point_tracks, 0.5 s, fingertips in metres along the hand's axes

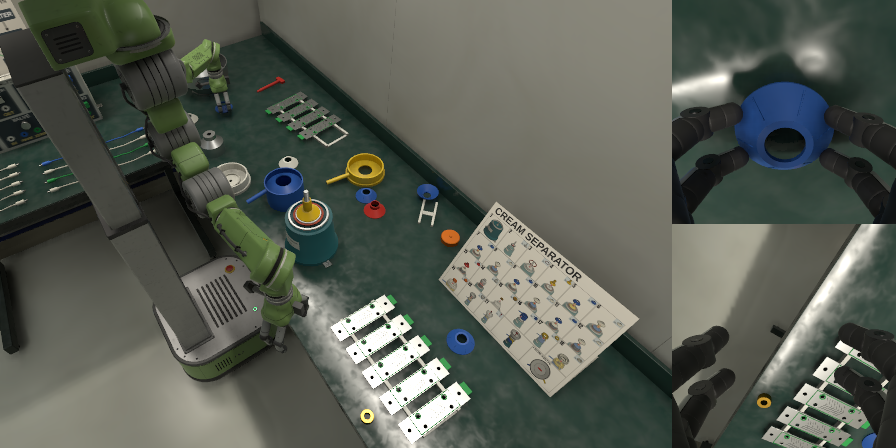R -115 241 1014, 2 64 77, 42 -70 57, 79, tips 19 -47 147, 18 48 147, -18 48 147, -18 -48 147. L -490 -514 1888, 2 64 77, -32 -72 61, 56, tips 18 35 140, 18 -37 140, -18 -35 140, -18 36 140. Base. Camera 1919, -2 -64 -77
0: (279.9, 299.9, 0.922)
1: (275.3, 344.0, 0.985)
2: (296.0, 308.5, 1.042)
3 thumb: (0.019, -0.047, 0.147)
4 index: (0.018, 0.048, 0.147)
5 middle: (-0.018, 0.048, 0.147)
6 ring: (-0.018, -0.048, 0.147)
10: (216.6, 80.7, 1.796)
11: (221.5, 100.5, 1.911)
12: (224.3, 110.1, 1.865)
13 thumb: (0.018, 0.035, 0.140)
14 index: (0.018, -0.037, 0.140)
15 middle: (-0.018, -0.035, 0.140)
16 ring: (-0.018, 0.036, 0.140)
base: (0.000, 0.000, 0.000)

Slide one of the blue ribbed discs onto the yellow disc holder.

0: (280.1, 300.1, 0.922)
1: (275.6, 344.0, 0.986)
2: (296.1, 308.7, 1.043)
10: (213.8, 86.2, 1.745)
11: (219.5, 107.2, 1.855)
12: (221.3, 115.3, 1.818)
13 thumb: (0.018, 0.032, 0.139)
14 index: (0.018, -0.030, 0.139)
15 middle: (-0.018, -0.030, 0.140)
16 ring: (-0.018, 0.029, 0.139)
